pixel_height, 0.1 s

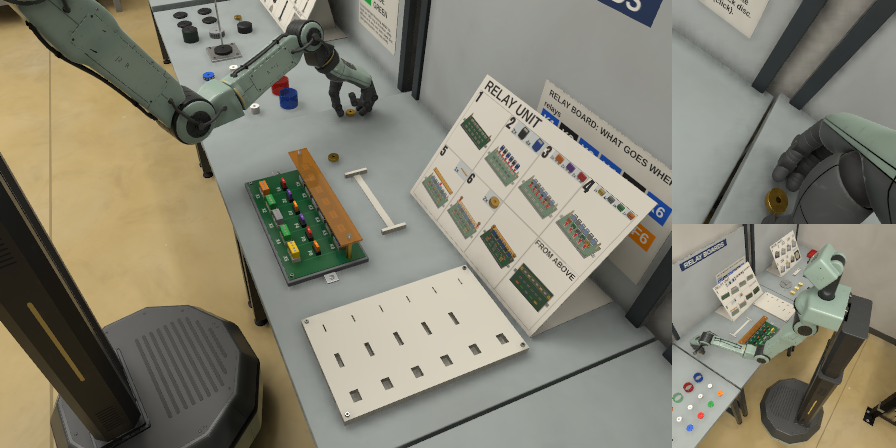R 36 764 1206, 0 100 -1, 96 0 29, 38, tips 20 28 149, 31 84 150, 8 85 150, -13 48 80. Base. Camera 784, 0 71 71, 100 1 0

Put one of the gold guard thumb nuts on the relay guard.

R350109018500500500501t500500500i500500501m500500500r500501500 B500500500
